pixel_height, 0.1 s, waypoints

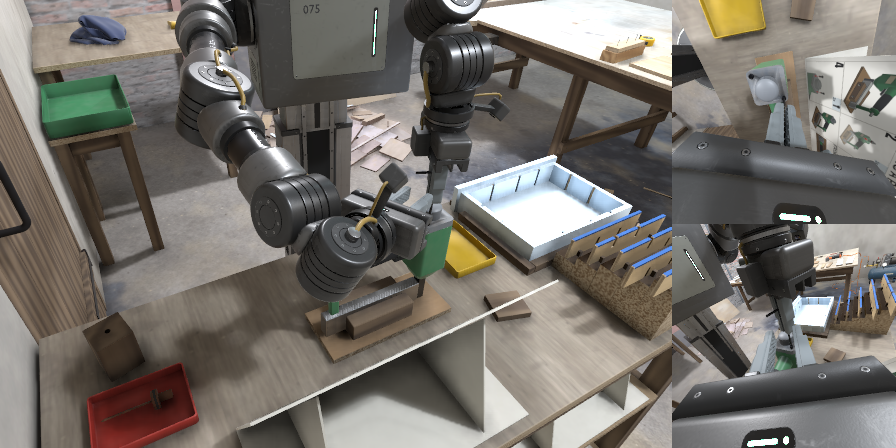R 116 378 546, 55 17 82, 83 0 -56, 24. L 160 410 607, 0 100 0, 8 0 -100, 3. Base. Camera 687, 0 61 79, 100 -1 0

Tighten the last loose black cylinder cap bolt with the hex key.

R413198307500501500500 L433193275500463500497 B500500500
